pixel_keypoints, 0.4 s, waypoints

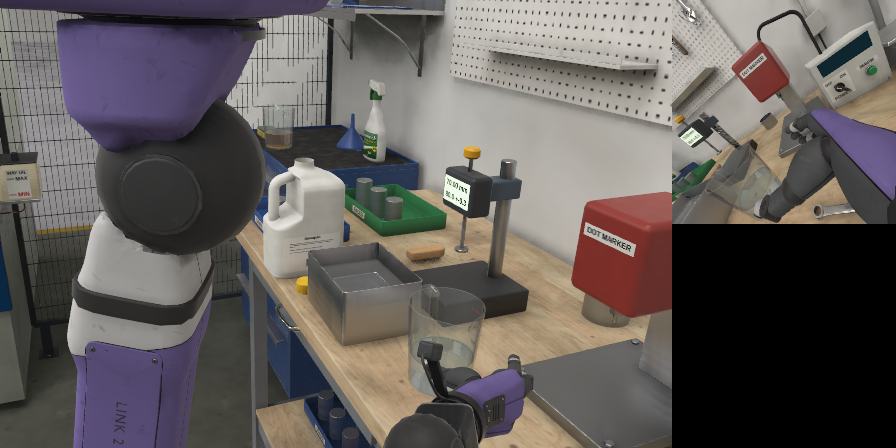R 182 187 807, -9 -11 99, 100 0 9, 93, tips 15 -10 122, 21 103 119, 4 105 123, -13 105 119, -28 102 98. Base. Camera 593, 3 -94 -35

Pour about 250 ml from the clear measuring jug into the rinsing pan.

R665789512t500500500 B500500500
